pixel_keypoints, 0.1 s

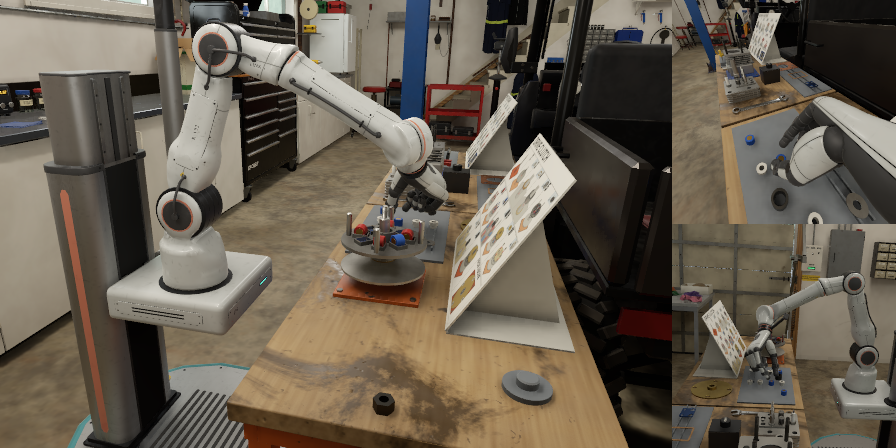R 162 -42 1239, -31 62 72, 84 -17 52, 13, tips 21 42 177, 22 90 178, 9 62 105, -14 57 94, -30 55 84. Base. Camera 419, 1 -94 -33

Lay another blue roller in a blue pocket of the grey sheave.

R584425501557476500569473503t500500500i500500501m500500500r500500499l500500499 B500500500
